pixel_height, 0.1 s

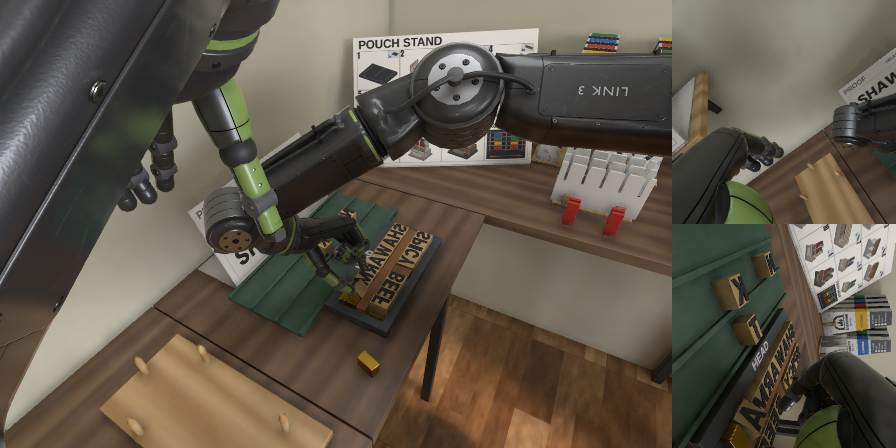R 0 451 414, 55 79 -27, 48 -4 88, 21, tips 15 22 124, 15 71 125, 6 44 74, -10 40 66, -21 39 59. L -104 161 227, 0 100 0, 85 0 -53, 96, tips 15 12 123, 21 -106 124, 4 -106 125, -13 -107 122, -28 -104 102. Base. Camera 514, -4 64 77, 100 7 0

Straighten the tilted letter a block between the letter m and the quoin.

R354275061501502500501t500500500i500500500m500500500r500500500l500500500 L207201352 B500500500
